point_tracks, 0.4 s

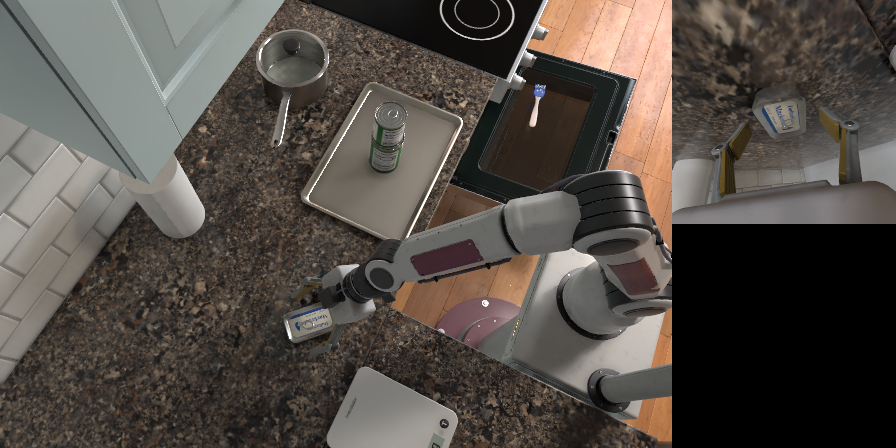R -59 204 1057, -55 48 68, 32 88 -36, 112. Camera 1083, 1 -39 -92
0: (338.8, 298.8, 0.975)
1: (297.8, 291.4, 1.081)
2: (316.6, 351.2, 1.033)

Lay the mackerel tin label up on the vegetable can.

0: (338.9, 298.8, 0.976)
1: (302.0, 304.4, 1.071)
2: (312.3, 337.1, 1.044)
